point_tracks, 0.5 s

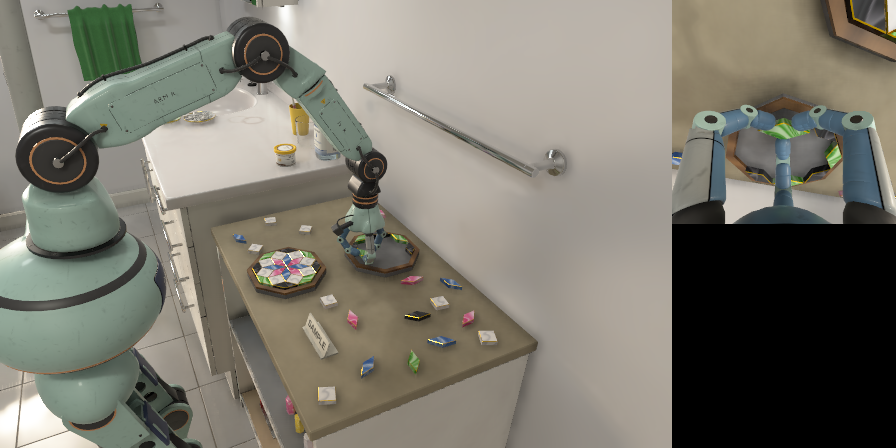R 69 81 1241, 1 87 50, -22 -49 85, 23, tips 0 -19 132, 16 9 131, -18 9 132. Base. Camera 732, -1 -86 -51
0: (364.0, 213.4, 1.181)
1: (365.4, 260.6, 1.223)
2: (360.7, 251.3, 1.259)
3: (0.000, -0.019, 0.132)
4: (0.016, 0.009, 0.131)
5: (-0.018, 0.009, 0.132)
base: (0.000, 0.000, 0.000)

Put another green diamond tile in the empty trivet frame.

0: (363.1, 214.7, 1.181)
1: (364.1, 260.2, 1.229)
2: (360.5, 254.1, 1.253)
3: (0.000, -0.016, 0.129)
4: (0.010, 0.008, 0.128)
5: (-0.010, 0.005, 0.128)
